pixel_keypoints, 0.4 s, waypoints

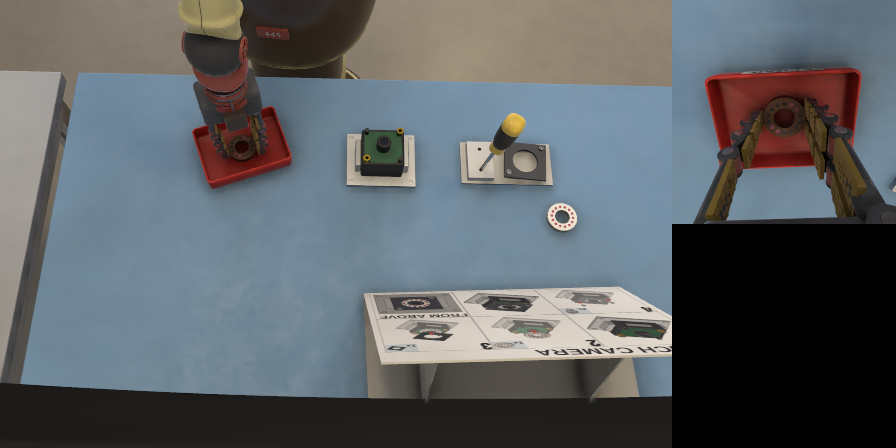R -165 -139 1120, -1 36 93, 95 -30 13, 48. Base. Camera 1029, 1 -35 -94

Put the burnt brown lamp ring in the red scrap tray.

R395325500382389500427370501 B500500500
